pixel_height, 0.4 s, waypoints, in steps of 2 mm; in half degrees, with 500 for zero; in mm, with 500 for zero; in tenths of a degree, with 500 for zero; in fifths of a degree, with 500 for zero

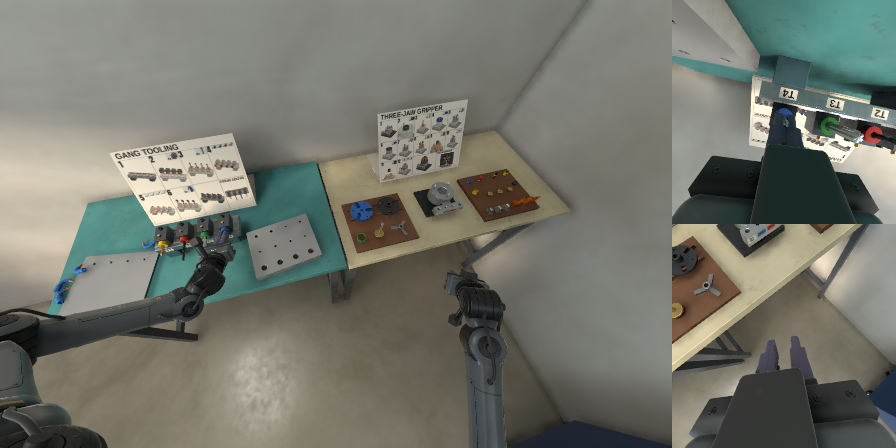R 380 692 215, 26 79 56, 95 -11 -29, 20. L -403 718 371, -19 41 89, -97 4 -23, 5. Base. Head 15 60. Camera 1675, 0 86 51, 100 0 0

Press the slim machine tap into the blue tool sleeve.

R455275492500500500500 L220234481501500501495 B500500500
